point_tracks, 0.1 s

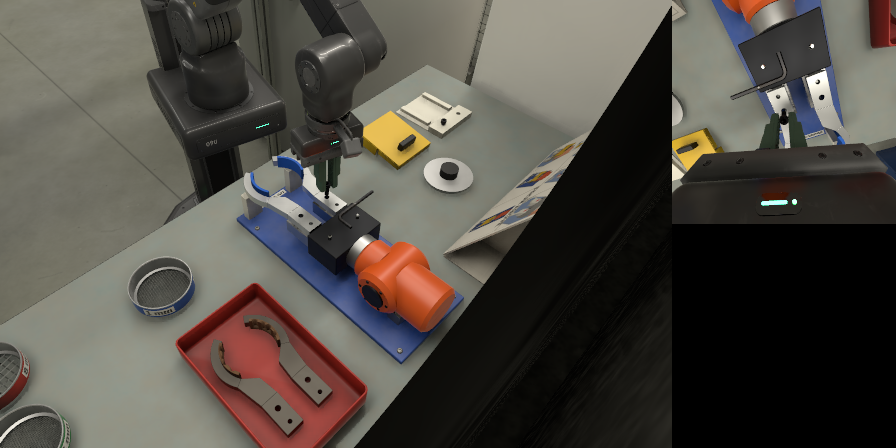R -16 -75 854, -2 65 76, -87 36 -33, 12. Base. Camera 723, 2 -65 -76
0: (326.3, 126.0, 0.763)
1: (333.9, 177.7, 0.859)
2: (317.8, 183.8, 0.848)
base: (0.000, 0.000, 0.000)

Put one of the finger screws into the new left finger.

0: (326.3, 127.2, 0.765)
1: (333.0, 179.0, 0.860)
2: (318.8, 184.4, 0.851)
